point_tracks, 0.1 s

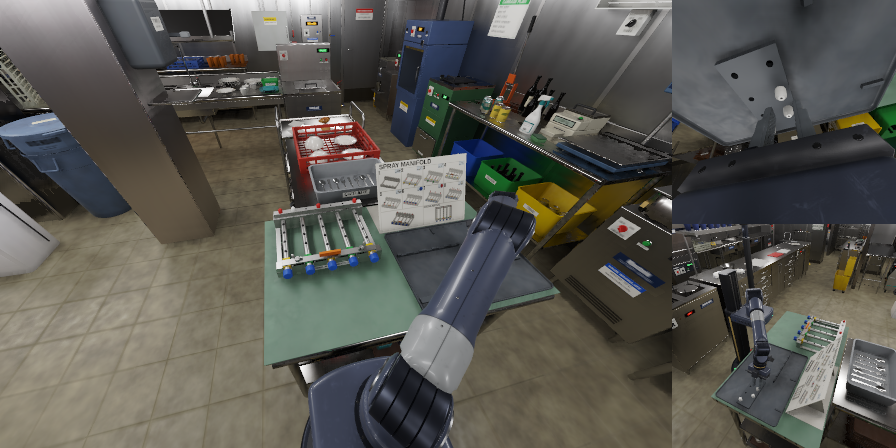R 609 71 877, 34 63 70, -21 -68 70, 28. Base. Camera 722, 0 -72 -69
0: (495.7, 221.7, 0.792)
1: (494.9, 245.6, 0.860)
2: (486.4, 236.7, 0.893)
base: (0.000, 0.000, 0.000)

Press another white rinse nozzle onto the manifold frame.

0: (495.7, 221.9, 0.792)
1: (494.8, 245.8, 0.860)
2: (486.3, 236.8, 0.894)
